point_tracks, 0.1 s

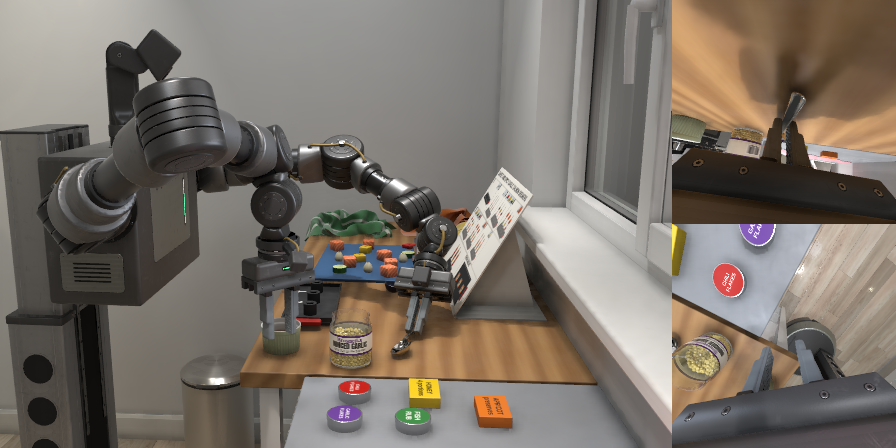R -91 169 1154, 0 98 21, -78 13 -61, 32. L 152 202 1388, -28 83 -48, 92 8 -39, 8. Base. Camera 511, 0 -98 -21
0: (277.2, 255.6, 1.129)
1: (291.8, 323.6, 1.170)
2: (265.1, 330.8, 1.138)
10: (426.6, 273.4, 1.446)
11: (419.8, 327.5, 1.383)
12: (406.2, 325.5, 1.394)
base: (0.000, 0.000, 0.000)

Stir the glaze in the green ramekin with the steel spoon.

0: (277.1, 255.5, 1.129)
1: (291.7, 323.6, 1.170)
2: (265.0, 330.8, 1.139)
10: (425.7, 253.6, 1.437)
11: (417.9, 307.0, 1.374)
12: (406.2, 305.4, 1.384)
